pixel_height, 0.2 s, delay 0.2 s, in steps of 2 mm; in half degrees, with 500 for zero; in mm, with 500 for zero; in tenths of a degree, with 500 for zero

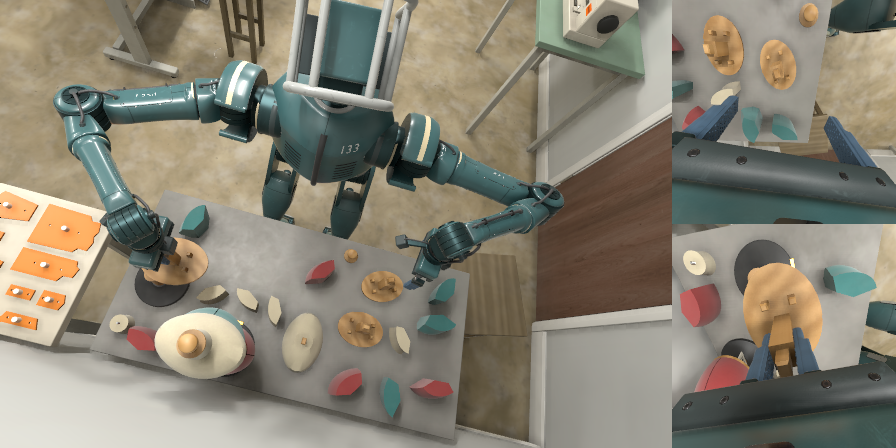R -279 865 222, 1 100 0, 16 0 99, 24. L 334 842 213, 0 100 0, 42 0 91, 110. Base. Camera 1835, 14 93 34, 99 -15 0

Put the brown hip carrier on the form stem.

R136263480500496501490 L416264496 B500500500
